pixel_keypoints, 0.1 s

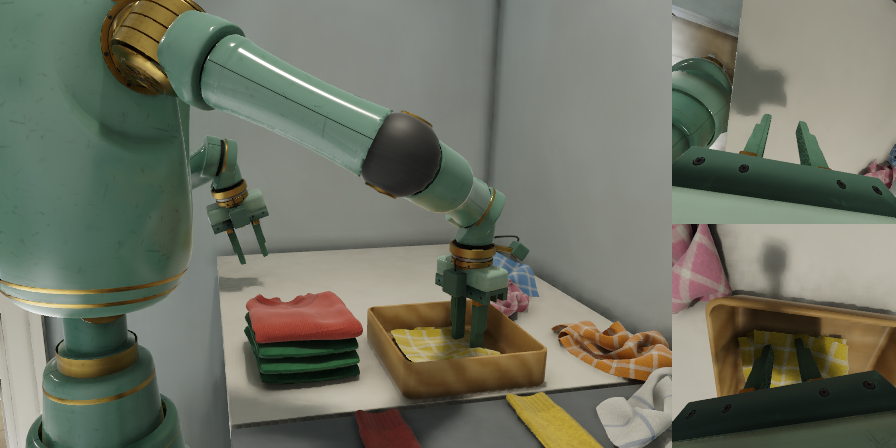R 209 177 969, -1 97 24, 54 21 -82, 30. L -168 60 1228, 26 88 39, 93 -34 14, 36. Base. Camera 1222, 1 -97 -24

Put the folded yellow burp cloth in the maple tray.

R633557502619657499640672503 B500500500
